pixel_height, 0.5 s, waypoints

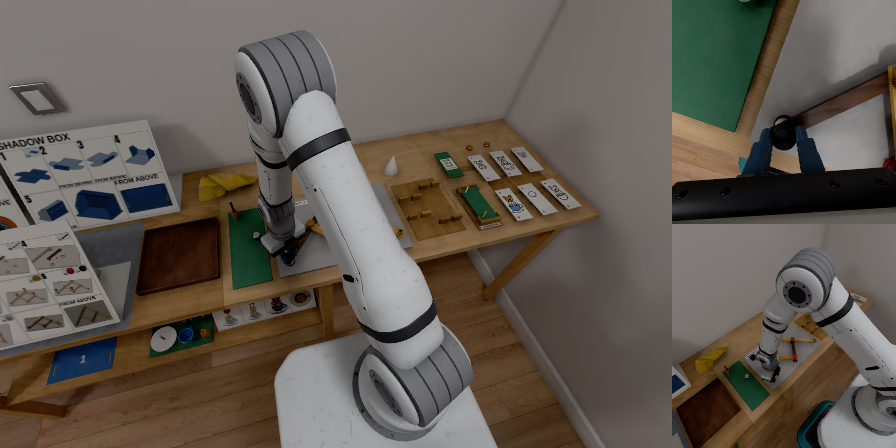R -137 751 451, 0 100 -1, 75 0 67, 26. Base. Head -14 53. Camera 803, 0 80 60, 100 0 0

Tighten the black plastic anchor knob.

R288255051500497500515 B500500500 E503499
